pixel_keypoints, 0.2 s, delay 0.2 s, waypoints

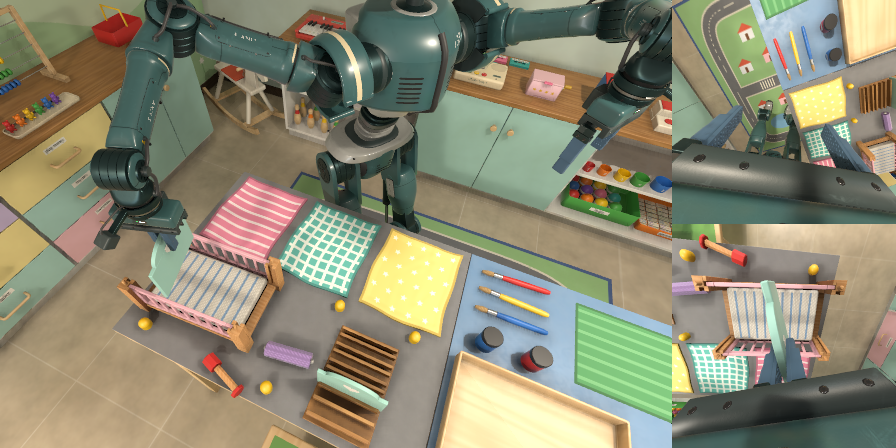R -338 39 691, -5 58 81, -99 -11 2, 8. L 450 -129 629, -4 59 81, -84 43 -35, 110. Base. Camera 846, 4 -59 -81

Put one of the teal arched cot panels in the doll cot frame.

R272451552303509543295504547 L790308500 B500500500
